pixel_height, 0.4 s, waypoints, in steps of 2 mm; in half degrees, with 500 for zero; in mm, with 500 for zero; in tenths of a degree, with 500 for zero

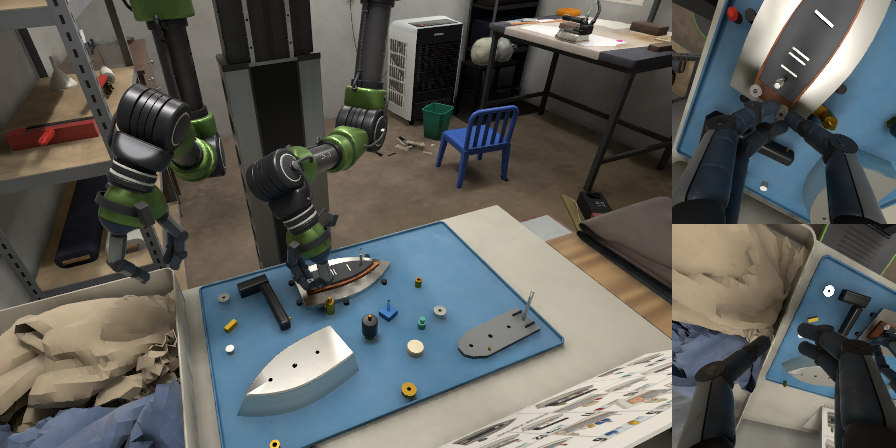R -305 427 485, 0 100 0, 66 0 75, 29, tips 0 -24 145, 12 23 147, -12 23 147. L -74 566 582, -6 99 11, 77 12 -63, 0, tips 0 9 144, 12 -13 147, -12 -2 144. Base. Camera 1419, -2 59 81, 100 4 0

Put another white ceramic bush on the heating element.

R156265496500500500501t500500500i500500499m500500499 L310284421t500493497i500512495m500501499 B500500500
